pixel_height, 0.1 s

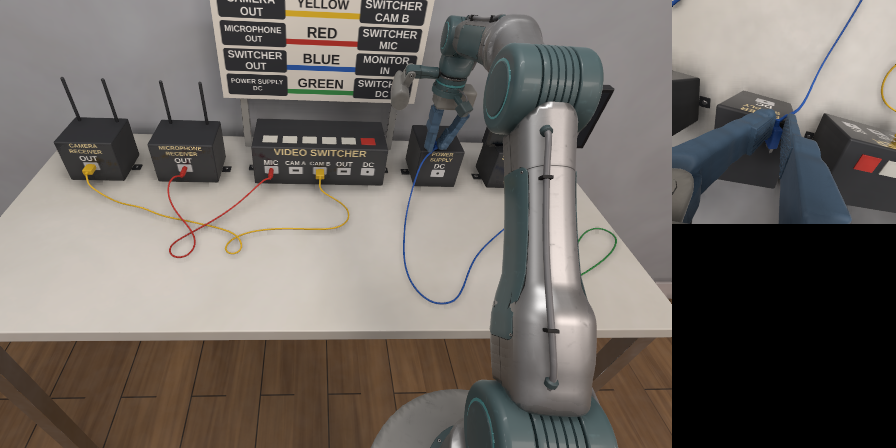R 259 510 843, -4 100 0, -100 -4 -4, 12. Base. Camera 637, 4 68 73, 100 -5 0

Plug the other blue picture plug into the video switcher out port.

R431143129500500500514 B500500500
